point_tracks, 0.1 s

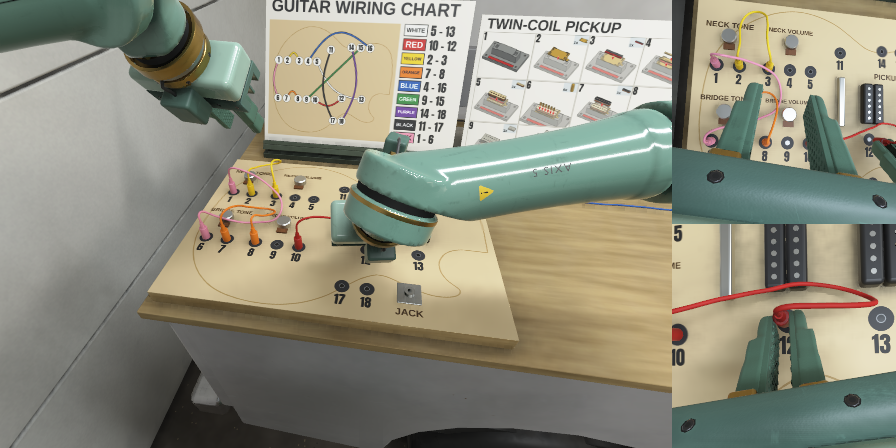R 49 19 481, -1 20 98, 100 -2 2, 10. L -124 -135 424, 18 17 97, 96 20 -21, 33. Base. Head 0 43. Camera 407, 0 -73 -68
0: (380.2, 218.1, 0.363)
1: (357.8, 236.2, 0.480)
2: (378.3, 235.8, 0.481)
10: (180.1, 57.4, 0.308)
11: (257.7, 121.5, 0.418)
12: (221.0, 116.2, 0.429)
base: (0.000, 0.000, 0.000)
head: (0.001, 0.752)

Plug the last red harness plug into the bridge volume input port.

0: (379.9, 219.5, 0.364)
1: (361.4, 237.0, 0.481)
2: (375.0, 236.8, 0.481)
10: (180.4, 57.2, 0.308)
11: (257.9, 121.3, 0.418)
12: (221.2, 116.1, 0.429)
